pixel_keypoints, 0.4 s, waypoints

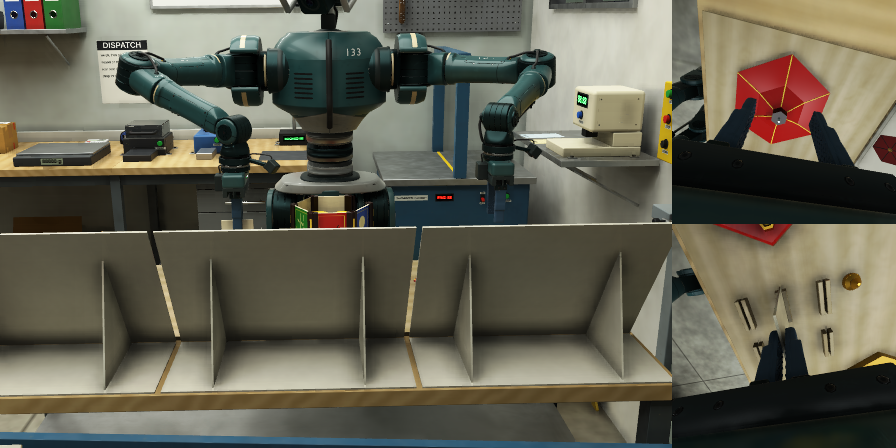R -218 -1 1635, 1 96 28, 2 28 -96, 6. L 349 -25 1614, 1 96 28, 1 28 -96, 62. Base. Camera 597, -1 -96 -28

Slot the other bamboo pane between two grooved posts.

R398408498402485495401489499 L660401500661490498652474502 B500500500
